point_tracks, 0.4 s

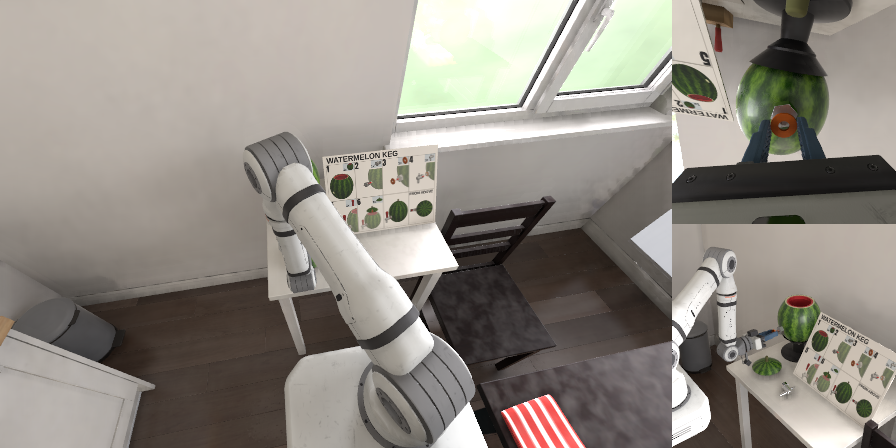R -130 -20 891, -17 -75 63, -95 29 9, 31. Base. Head -10 50. Camera 837, 0 -64 -77
0: (297.8, 246.9, 0.815)
1: (302.2, 214.6, 0.889)
2: (287.3, 219.2, 0.894)
base: (0.000, 0.000, 0.000)
head: (-0.174, 0.871)

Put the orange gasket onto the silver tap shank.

0: (297.7, 245.7, 0.818)
1: (301.7, 213.7, 0.892)
2: (287.6, 218.1, 0.896)
